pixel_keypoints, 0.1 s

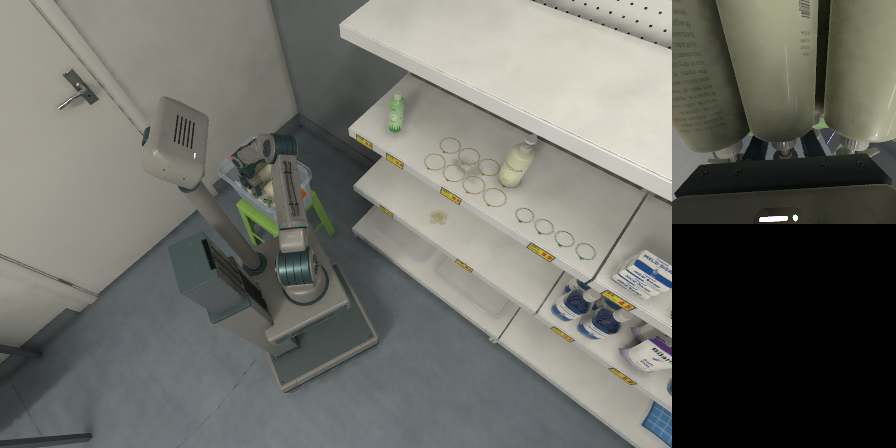R -374 -154 1627, 4 52 85, 76 54 -36, 41. Base. Camera 1890, -9 -46 -88

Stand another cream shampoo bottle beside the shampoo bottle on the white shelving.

R412424500417447495420451504 B500500500
